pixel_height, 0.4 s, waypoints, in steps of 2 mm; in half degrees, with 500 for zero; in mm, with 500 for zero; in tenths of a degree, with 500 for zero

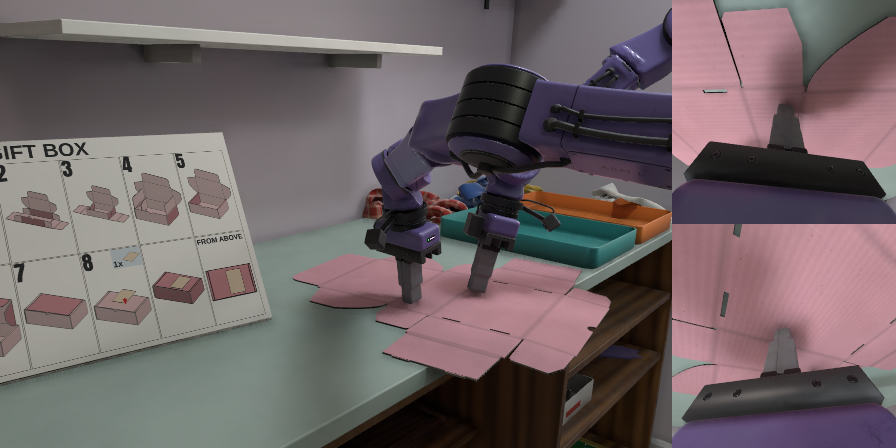R 249 348 1034, -22 97 -10, 6 -8 -99, 0. L 130 349 981, 14 98 14, -69 0 73, 0. Base. Camera 1166, 1 23 97, 100 -2 0

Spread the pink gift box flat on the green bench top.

R474285406499504500500 L408293406501504500500 B500500500
